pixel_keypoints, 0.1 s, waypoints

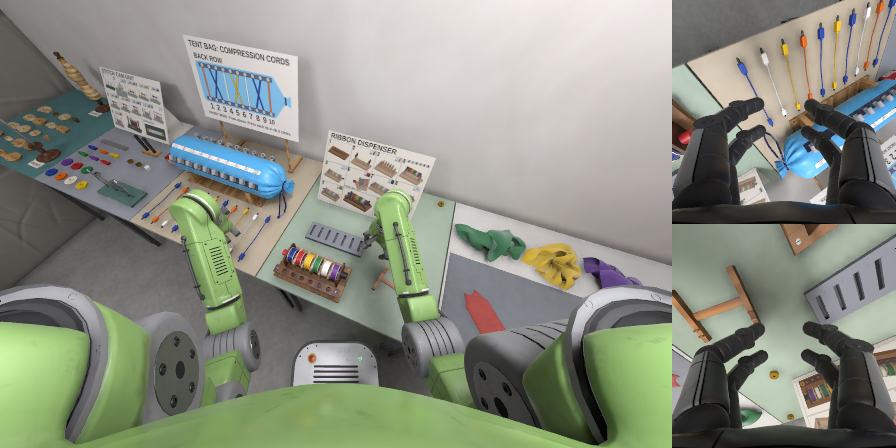R 149 80 774, 3 48 88, -61 -69 40, 41, tips 18 -28 147, 18 29 147, -18 29 146, -18 -28 146. L -365 9 725, -25 14 96, -67 -74 -7, 44, tips 18 30 147, 18 -30 147, -18 -30 147, -18 30 147. Base. Head 0 57. Camera 813, 0 -54 -84

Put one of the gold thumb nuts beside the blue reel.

R563503538562534537550520527i500499500m500500500r500500500 L377494500380492500394513500t500499500i500500500m500500500r500500500 B500500500 E499500
